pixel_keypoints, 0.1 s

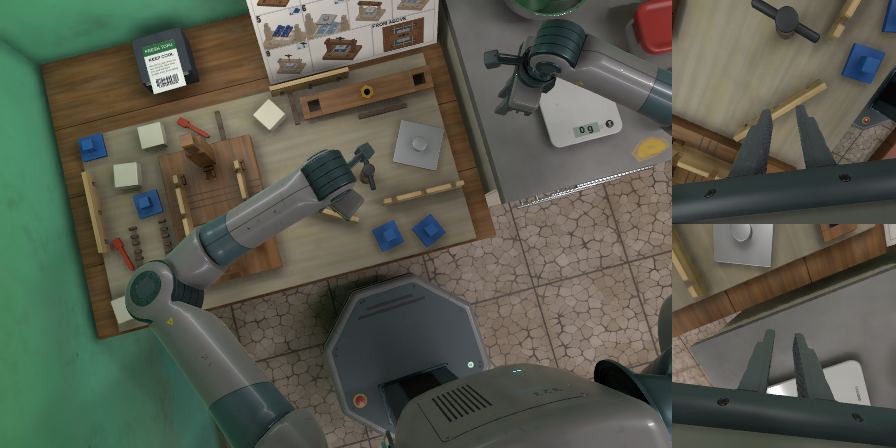R 352 -256 1065, 0 10 100, 26 -96 9, 24. L -13 -50 1071, -1 10 99, 77 63 -6, 31. Base. Camera 1199, 0 -10 -100

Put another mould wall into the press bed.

R686285500 L529441505533469504518442505 B500500500
